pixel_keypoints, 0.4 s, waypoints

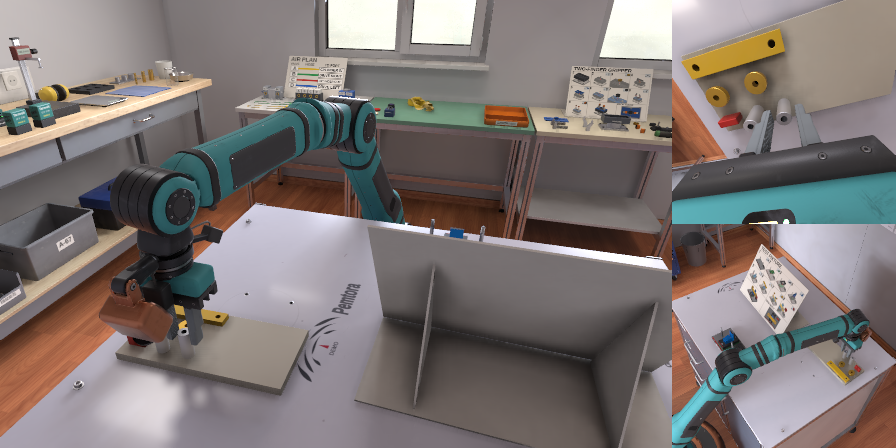R -232 166 674, 0 88 47, 96 14 -26, 31. Base. Camera 520, 0 -88 -47

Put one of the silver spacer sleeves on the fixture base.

R336565503341660498357666507 B500500500
